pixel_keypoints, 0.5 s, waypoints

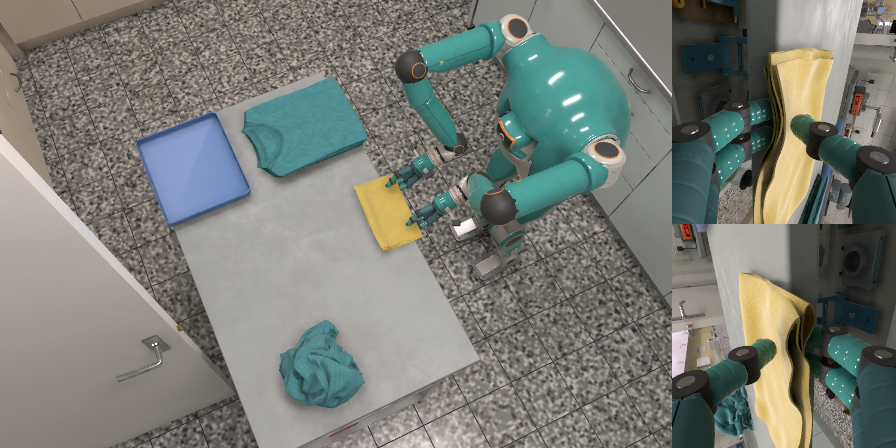R 176 -123 1998, -82 52 24, 39 20 90, 13, tips 0 -14 144, 12 15 146, -12 15 146. L 234 -2 1944, -82 52 24, -39 -20 -90, 10, tips 0 14 145, 12 -13 146, -12 -14 146. Base. Camera 1794, -1 -40 -92

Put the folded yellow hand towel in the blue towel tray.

R586410500554440502555442498t500503499i500498500m500497499 L608467500573496498576499502t500501501i500500501m500500501
